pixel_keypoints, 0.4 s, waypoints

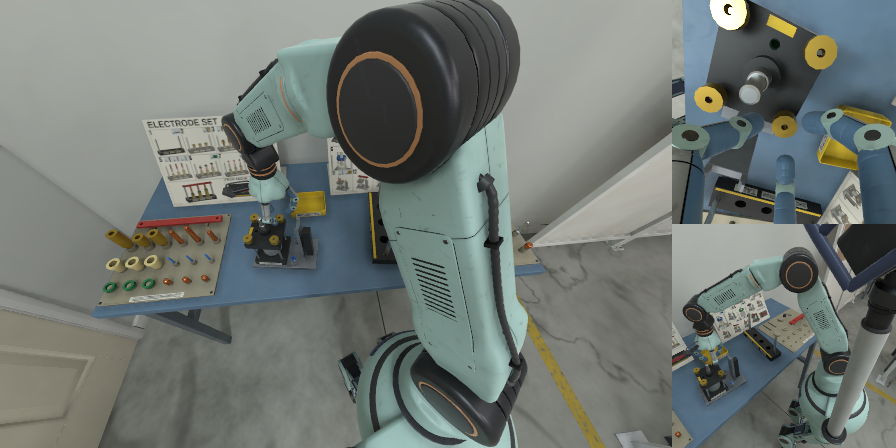R -162 -30 624, 0 59 81, 17 -80 58, 39, tips 0 -28 146, 24 12 146, -24 15 146. Base. Head -24 54. Camera 1520, 0 -58 -81

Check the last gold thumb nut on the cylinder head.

R426414427435479441441457436t500500500i500502500m500499500 B500500500
